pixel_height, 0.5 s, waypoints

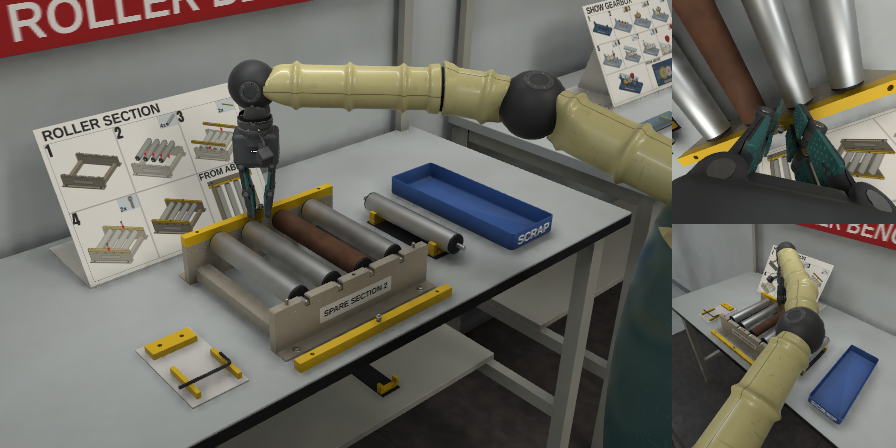R -147 666 1332, 0 100 0, -100 0 -1, 18. Camera 783, 0 47 88, 100 1 0

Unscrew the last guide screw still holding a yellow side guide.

R253201117500623500500
